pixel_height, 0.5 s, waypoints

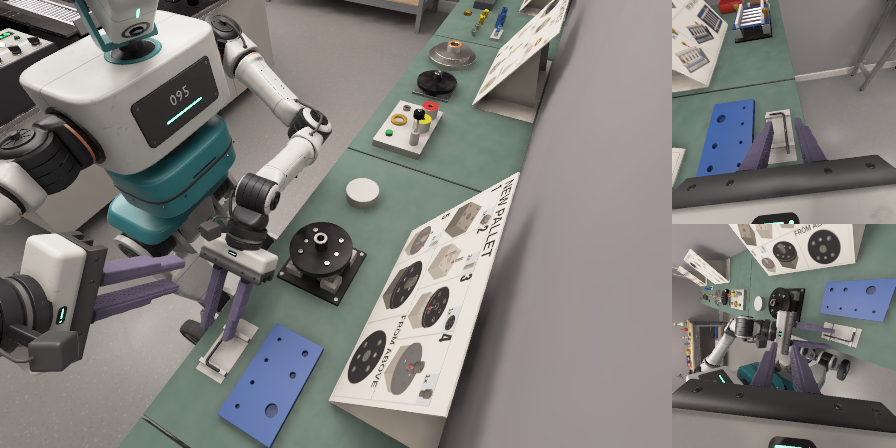R -232 422 244, 34 71 62, -34 71 -62, 25. L -225 635 257, -33 71 -63, -88 0 47, 40. Base. Camera 695, -1 79 61, 100 1 0

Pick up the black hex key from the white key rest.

L222333026500500500478
